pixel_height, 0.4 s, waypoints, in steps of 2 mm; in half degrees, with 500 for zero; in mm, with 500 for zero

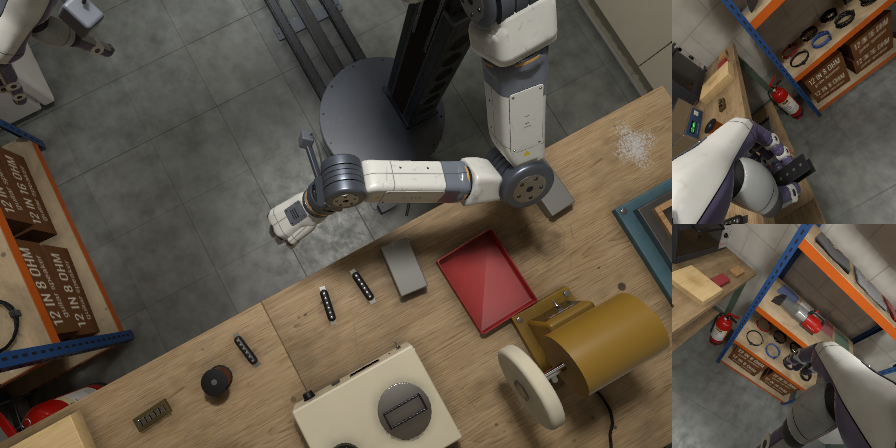R -330 546 267, 0 100 0, -87 0 -48, 96, tips 15 -12 123, 21 106 124, 4 106 125, -13 107 122, -28 104 102. L -86 959 148, -1 100 0, 89 1 46, 18, tips 15 -28 124, 21 -61 126, 4 -61 126, -12 -61 122, -28 -56 110. Camera 1898, 1 99 15, 100 -1 0

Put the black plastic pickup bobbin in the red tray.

R059070676500500500500 L356245487500452500485t501490497i500506498m500503499r500501500l500500500
